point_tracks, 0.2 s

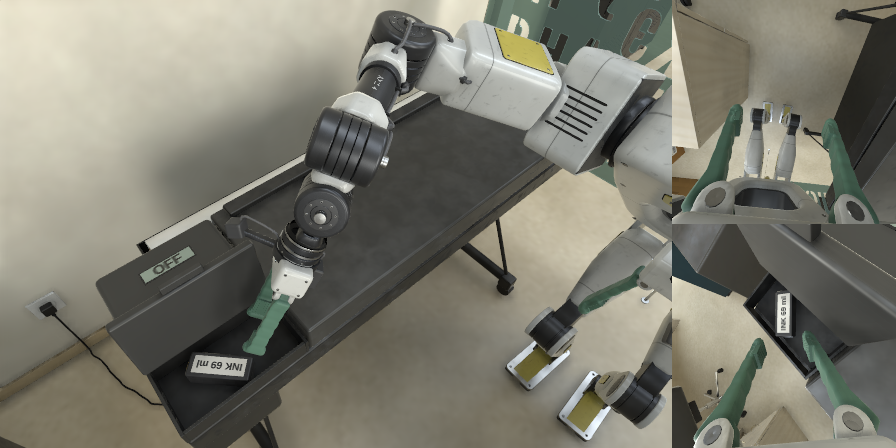R -123 162 703, -44 77 47, -8 -55 83, 59. L 415 158 617, 2 62 78, -63 -59 49, 124. Camera 765, -1 -63 -78
0: (286.0, 271.2, 0.646)
1: (255.0, 345.2, 0.670)
2: (258.4, 307.9, 0.736)
10: (685.8, 293.7, 0.523)
11: (587.0, 301.5, 0.652)
12: (687.8, 376.8, 0.581)

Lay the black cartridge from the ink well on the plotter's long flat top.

0: (285.9, 271.8, 0.647)
1: (255.0, 345.7, 0.671)
2: (258.4, 308.3, 0.736)
10: (683.2, 296.6, 0.526)
11: (585.4, 303.7, 0.655)
12: (685.5, 378.8, 0.585)
